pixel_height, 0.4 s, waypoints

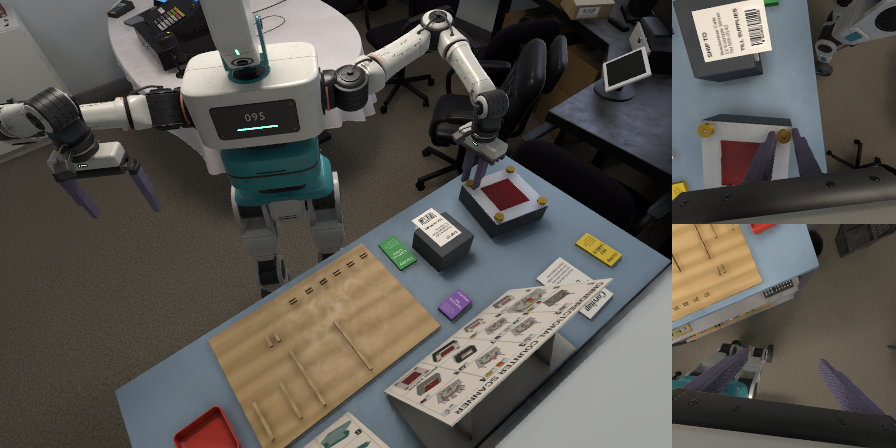R -522 624 575, 0 100 0, -100 0 -8, 128. L 334 837 810, 0 100 0, -56 0 83, 29. Base. Camera 930, -6 78 62, 100 7 0

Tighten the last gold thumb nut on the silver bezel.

R124207306 L469180093500417501500 B500500500
